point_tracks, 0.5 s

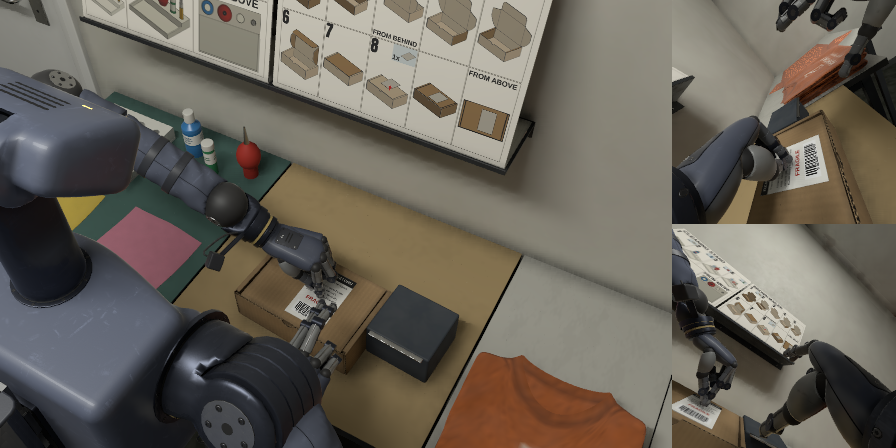R -24 172 1115, 45 -43 78, 14 -83 -54, 96, tips 15 -12 123, 24 105 124, 7 106 126, -10 40 66, -21 40 59. L -29 116 1283, 34 70 63, -88 -1 48, 0, tips 7 -45 123, 17 -47 124, 6 -43 74, -10 -41 66, -21 -39 59. Base. Camera 1135, -2 -65 -76
0: (278.0, 386.1, 1.021)
1: (314.3, 366.3, 1.146)
2: (324.0, 308.1, 1.084)
3: (0.015, -0.012, 0.123)
4: (0.024, 0.105, 0.124)
5: (0.007, 0.106, 0.126)
6: (-0.010, 0.040, 0.066)
7: (-0.021, 0.040, 0.059)
10: (292.2, 243.0, 1.207)
11: (313.2, 290.1, 1.288)
12: (323.3, 290.8, 1.278)
13: (0.007, -0.045, 0.123)
14: (0.017, -0.047, 0.124)
15: (0.006, -0.043, 0.074)
16: (-0.010, -0.041, 0.066)
17: (-0.021, -0.039, 0.059)
base: (0.000, 0.000, 0.000)

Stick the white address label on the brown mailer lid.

4: (0.024, 0.106, 0.124)
5: (0.007, 0.106, 0.125)
10: (280.0, 255.4, 1.187)
11: (302.1, 302.6, 1.267)
12: (312.2, 303.3, 1.258)
13: (0.015, -0.042, 0.125)
14: (0.017, -0.050, 0.125)
15: (0.006, -0.043, 0.073)
